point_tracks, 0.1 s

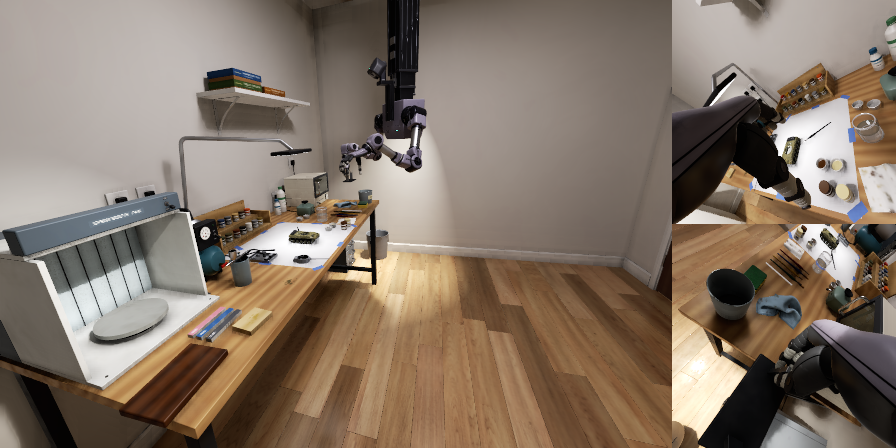R 98 -411 2365, 16 81 56, -29 58 -76, 3, tips 15 40 123, 21 58 125, 5 59 125, -12 43 56, -28 40 50. L 87 -307 1617, -20 97 16, 96 15 25, 96, tips 15 12 123, 26 -105 124, 5 -106 125, -16 -106 122, -40 -102 103. Base. Camera 664, -6 -95 -30
0: (344.6, 161.0, 2.298)
1: (347.0, 173.7, 2.374)
2: (346.3, 174.9, 2.356)
3: (0.015, 0.040, 0.123)
4: (0.021, 0.058, 0.125)
5: (0.005, 0.059, 0.125)
6: (-0.012, 0.043, 0.056)
7: (-0.028, 0.040, 0.050)
10: (354.3, 148.8, 1.597)
11: (359.4, 171.8, 1.632)
12: (340.5, 167.8, 1.602)
13: (0.015, 0.012, 0.123)
14: (0.026, -0.105, 0.124)
15: (0.005, -0.106, 0.125)
16: (-0.016, -0.106, 0.122)
17: (-0.040, -0.102, 0.103)
base: (0.000, 0.000, 0.000)

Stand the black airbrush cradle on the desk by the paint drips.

0: (344.6, 160.9, 2.296)
1: (346.9, 173.6, 2.372)
2: (346.3, 174.7, 2.357)
3: (0.021, 0.077, 0.102)
4: (0.020, 0.039, 0.116)
5: (0.005, 0.038, 0.114)
10: (354.3, 148.7, 1.597)
11: (359.4, 171.7, 1.631)
12: (340.4, 167.7, 1.602)
base: (0.011, 0.043, 0.000)
